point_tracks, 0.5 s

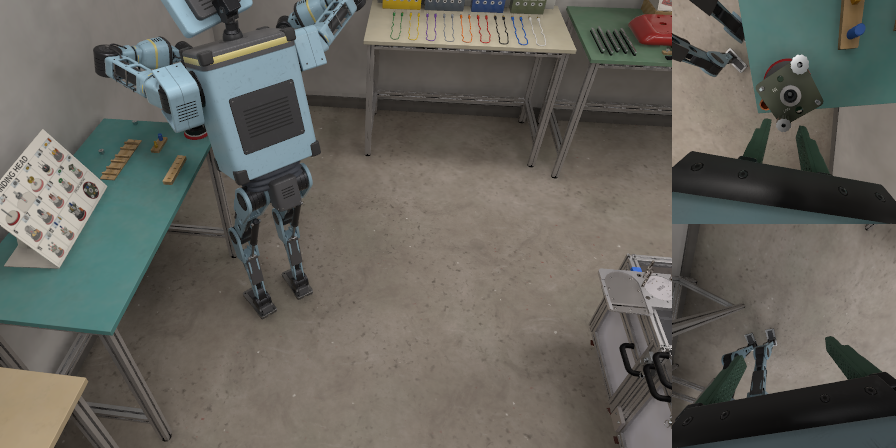R -212 -671 2304, 1 73 69, 84 -38 39, 110. L -595 -533 2205, 1 72 70, -90 -29 32, 36. Base. Camera 2107, -2 -72 -70
0: (285.3, 45.8, 2.221)
1: (274.4, 75.8, 2.278)
2: (300.0, 67.9, 2.329)
10: (189.1, 71.7, 2.122)
11: (189.7, 96.2, 2.214)
12: (200.5, 99.1, 2.197)
base: (0.000, 0.000, 0.000)

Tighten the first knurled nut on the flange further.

10: (189.3, 71.7, 2.122)
11: (188.9, 99.6, 2.195)
12: (201.3, 95.8, 2.216)
